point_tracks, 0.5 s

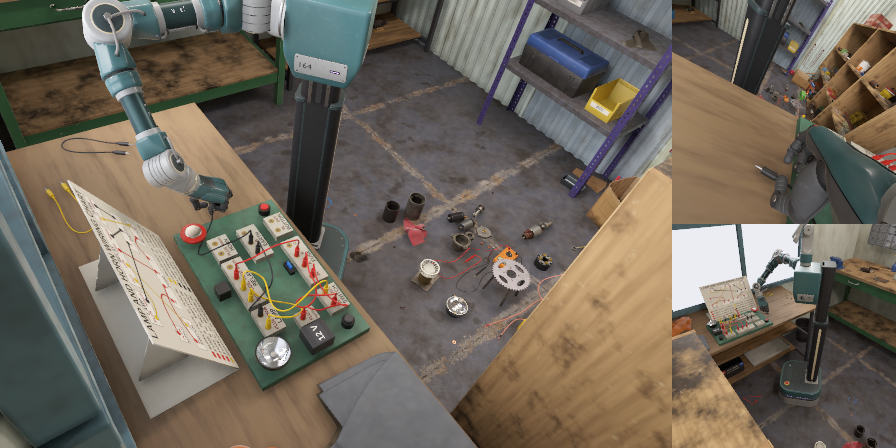R -325 -45 1301, -17 59 79, 90 -24 37, 9, tips 18 30 106, 18 64 107, 6 43 75, -10 40 66, -22 39 59. Base. Camera 1791, 14 -66 -74
0: (209.7, 175.6, 1.206)
1: (205.7, 207.2, 1.296)
2: (216.5, 204.7, 1.306)
3: (0.018, 0.030, 0.106)
4: (0.018, 0.064, 0.107)
5: (0.006, 0.043, 0.075)
6: (-0.010, 0.040, 0.066)
7: (-0.022, 0.039, 0.059)
base: (0.000, 0.000, 0.000)

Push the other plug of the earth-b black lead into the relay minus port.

0: (209.7, 176.9, 1.211)
1: (205.6, 208.5, 1.300)
2: (216.4, 206.0, 1.311)
5: (0.006, 0.044, 0.075)
